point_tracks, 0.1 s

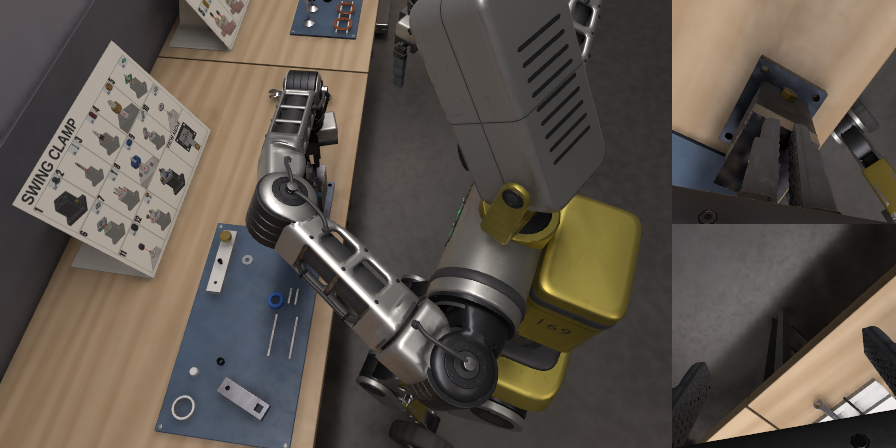R 167 -332 954, 2 50 86, -65 66 -37, 110. L -52 -135 990, 3 50 87, 99 -15 5, 9. Base. Camera 898, -2 -50 -87
0: (423.2, 11.5, 0.850)
1: (433.0, 47.2, 0.978)
2: (396.3, 80.7, 0.930)
10: (306.4, 122.3, 0.886)
11: (317.6, 159.6, 0.991)
12: (304.4, 161.5, 0.990)
base: (0.000, 0.000, 0.000)

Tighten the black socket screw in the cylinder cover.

0: (423.3, 11.5, 0.850)
1: (433.0, 47.2, 0.978)
2: (396.3, 80.7, 0.930)
10: (307.9, 122.4, 0.886)
11: (316.8, 161.9, 0.988)
12: (308.0, 159.5, 0.992)
